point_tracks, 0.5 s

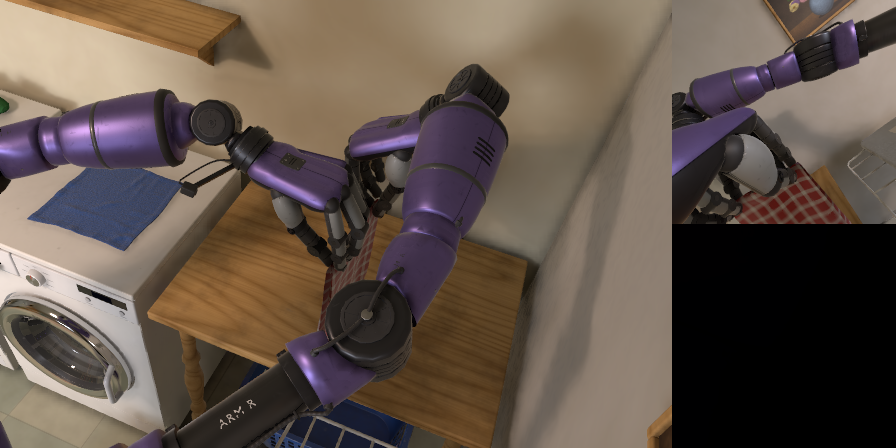R 75 -41 1233, -7 72 69, -91 -33 25, 2, tips 26 65 218, 37 95 220, 7 93 220, -22 88 212, -49 92 191. L 3 62 1116, 35 78 51, -85 2 53, 2, tips 27 -61 218, 38 -89 220, 7 -89 220, -22 -88 213, -48 -91 191. Camera 1222, 9 -70 -70
0: (377.1, 159.0, 1.150)
1: (375.2, 205.6, 1.230)
2: (365.5, 202.2, 1.236)
3: (0.026, 0.065, 0.218)
4: (0.037, 0.095, 0.220)
5: (0.007, 0.093, 0.220)
6: (-0.022, 0.088, 0.212)
7: (-0.049, 0.092, 0.191)
10: (313.6, 205.1, 1.055)
11: (331.7, 255.1, 1.122)
12: (341.3, 255.2, 1.111)
13: (0.027, -0.061, 0.218)
14: (0.038, -0.089, 0.220)
15: (0.007, -0.089, 0.220)
16: (-0.022, -0.088, 0.213)
17: (-0.048, -0.091, 0.191)

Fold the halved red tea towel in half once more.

0: (383.1, 181.4, 1.112)
1: (378.6, 227.7, 1.193)
2: (370.2, 223.6, 1.199)
3: (0.028, 0.093, 0.209)
4: (0.036, 0.080, 0.214)
5: (0.008, 0.084, 0.216)
7: (-0.048, 0.092, 0.191)
10: (306.3, 224.3, 1.030)
11: (323.9, 276.7, 1.093)
12: (332.2, 277.8, 1.080)
13: (0.028, -0.087, 0.210)
14: (0.036, -0.074, 0.214)
15: (0.007, -0.081, 0.216)
16: (-0.022, -0.089, 0.213)
